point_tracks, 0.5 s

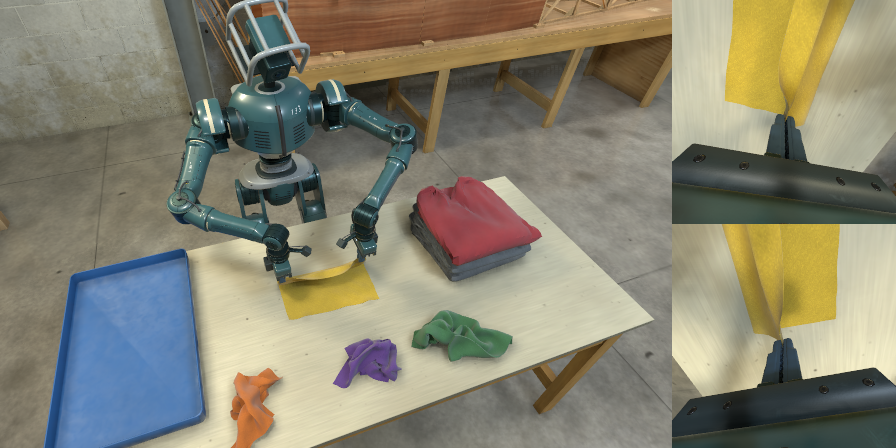R -174 174 1299, -3 66 75, 34 71 -61, 2. L 84 112 1361, -2 65 76, -35 -71 61, 2. Base. Camera 1938, 0 -71 -70
0: (277.7, 254.8, 1.209)
1: (279.8, 274.5, 1.306)
2: (281.5, 279.9, 1.292)
10: (362.6, 233.8, 1.270)
11: (358.8, 254.0, 1.368)
12: (361.3, 258.9, 1.354)
base: (0.000, 0.000, 0.000)

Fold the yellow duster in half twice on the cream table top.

0: (283.4, 276.7, 1.202)
1: (285.1, 295.0, 1.299)
2: (286.8, 300.2, 1.286)
10: (369.3, 254.6, 1.264)
11: (365.1, 273.6, 1.361)
12: (367.4, 278.4, 1.348)
